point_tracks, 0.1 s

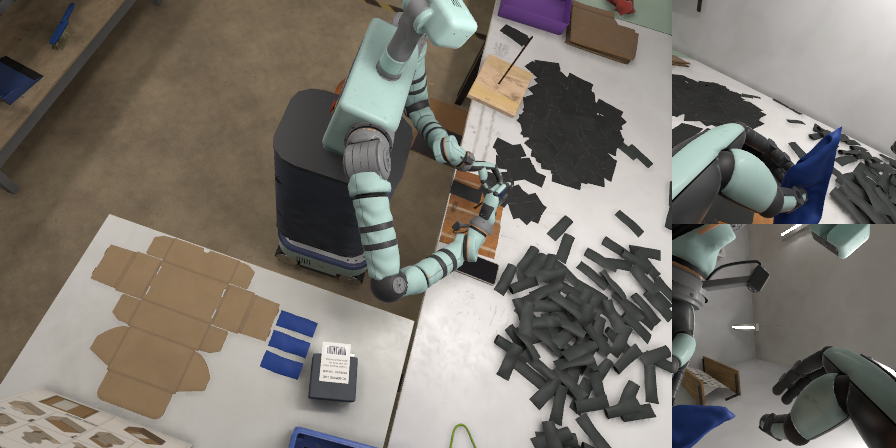R 484 -95 1212, 77 -47 42, -10 -76 -65, 22, tips 13 22 105, 18 57 105, 3 57 105. L 495 -108 1318, 42 90 9, -86 42 -28, 14, tips 13 -25 105, 17 -52 105, 3 -53 105. Base. Camera 1992, 10 -41 -91
0: (478.1, 208.9, 1.161)
1: (503.6, 195.6, 1.225)
2: (505.8, 183.8, 1.199)
3: (0.013, 0.022, 0.105)
4: (0.018, 0.057, 0.105)
5: (0.003, 0.057, 0.105)
10: (479.4, 152.7, 1.308)
11: (490.2, 190.4, 1.313)
12: (498.5, 186.0, 1.323)
13: (0.013, -0.025, 0.105)
14: (0.017, -0.052, 0.105)
15: (0.003, -0.053, 0.105)
base: (0.000, 0.000, 0.000)

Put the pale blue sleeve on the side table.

0: (478.2, 208.9, 1.161)
1: (503.6, 195.6, 1.226)
2: (505.9, 183.8, 1.198)
5: (0.004, 0.057, 0.105)
10: (479.4, 152.7, 1.308)
11: (491.4, 189.8, 1.315)
12: (497.4, 186.6, 1.322)
13: (0.013, -0.030, 0.105)
14: (0.017, -0.046, 0.105)
15: (0.003, -0.048, 0.105)
